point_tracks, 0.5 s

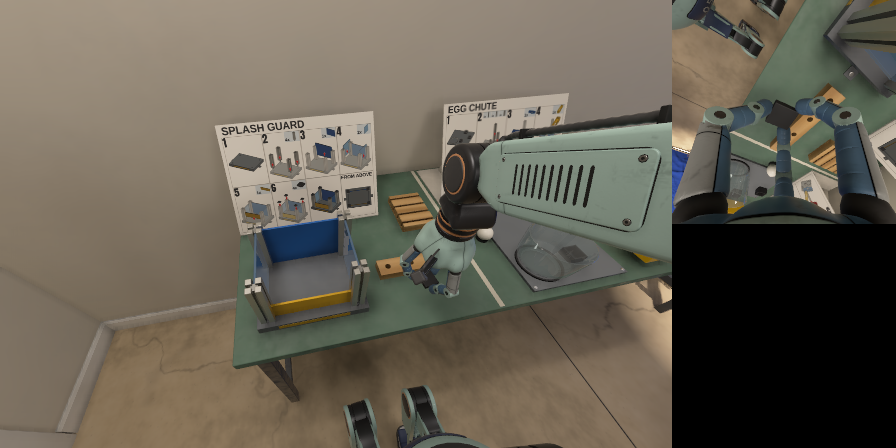R 180 105 496, 0 67 75, -30 -71 63, 31, tips 0 -23 146, 21 12 146, -20 11 146. Base. Head -12 48. Camera 574, 0 -67 -74
0: (446.9, 238.6, 0.406)
1: (433.7, 287.6, 0.480)
2: (420.0, 265.8, 0.512)
3: (0.000, -0.023, 0.146)
4: (0.021, 0.012, 0.146)
5: (-0.020, 0.011, 0.146)
base: (0.000, 0.000, 0.000)
head: (-0.208, 0.838)

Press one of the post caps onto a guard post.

0: (455.8, 204.5, 0.359)
1: (436.9, 261.3, 0.437)
2: (426.6, 245.1, 0.460)
3: (0.000, -0.014, 0.142)
4: (0.008, 0.005, 0.140)
5: (-0.007, 0.004, 0.141)
head: (-0.205, 0.838)
